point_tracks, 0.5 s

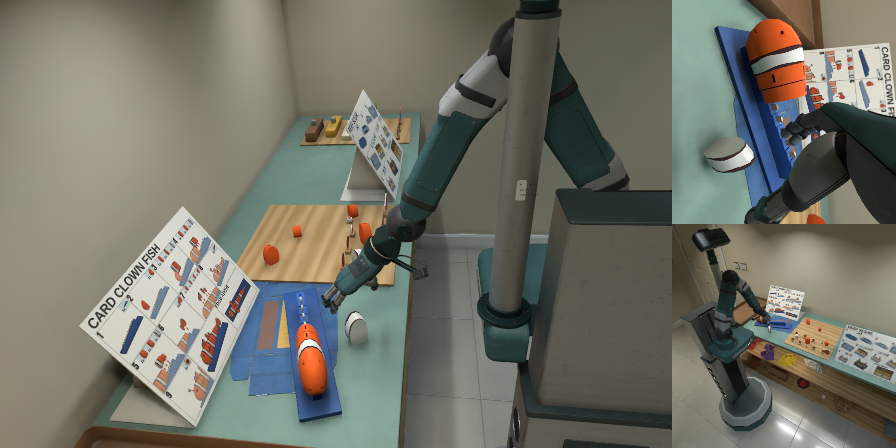R 37 159 1069, -1 52 85, -89 38 -24, 90, tips 15 -6 124, 24 99 125, 7 99 125. Base. Camera 1637, -9 -85 -52
0: (354.3, 271.8, 0.966)
1: (374.0, 285.1, 1.082)
2: (329.6, 306.0, 1.055)
3: (0.015, -0.006, 0.124)
4: (0.024, 0.099, 0.125)
5: (0.007, 0.099, 0.125)
base: (0.000, 0.000, 0.000)

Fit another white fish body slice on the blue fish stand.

0: (354.3, 271.4, 0.967)
1: (374.1, 284.9, 1.083)
2: (329.6, 305.7, 1.056)
base: (-0.013, 0.000, 0.003)
